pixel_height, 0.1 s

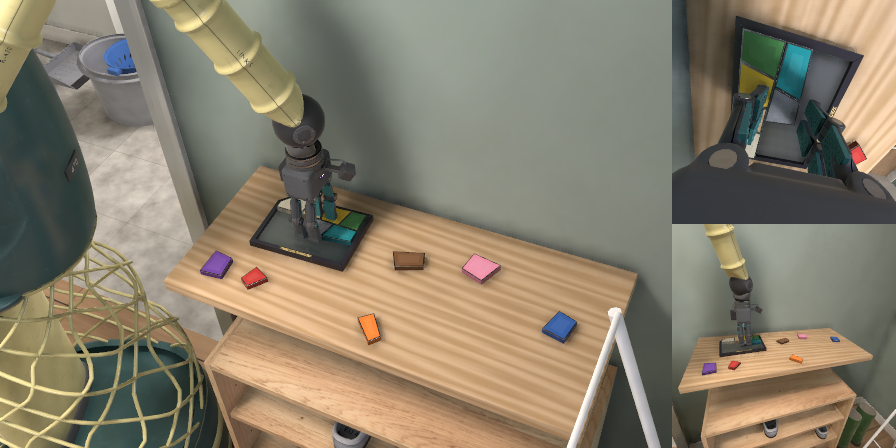R -141 1039 1050, 0 100 0, -46 0 -89, 50. Base. Camera 1076, -7 71 70, 100 10 0

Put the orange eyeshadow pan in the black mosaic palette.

R314217046500503500500 B500500500
